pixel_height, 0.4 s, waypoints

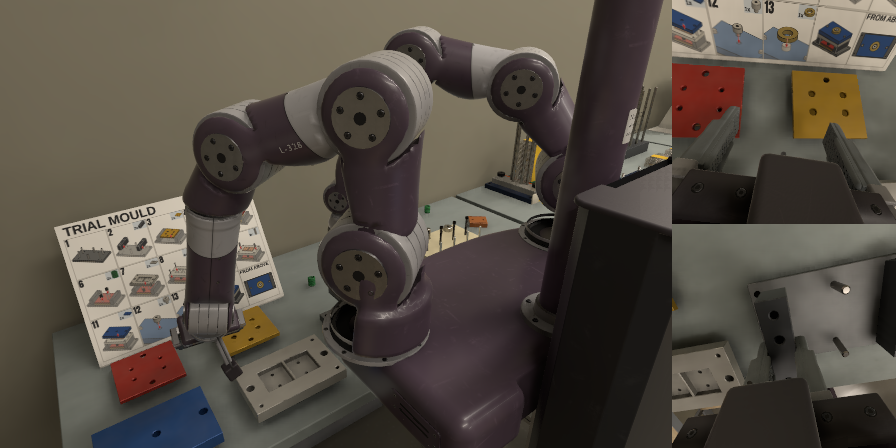R -1 544 780, 0 100 1, 84 0 54, 26. L -269 548 668, -29 71 64, 91 0 41, 94. Base. Camera 644, -2 44 90, 100 5 0

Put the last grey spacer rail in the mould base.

R346292095500500500487 L208332095 B500500500
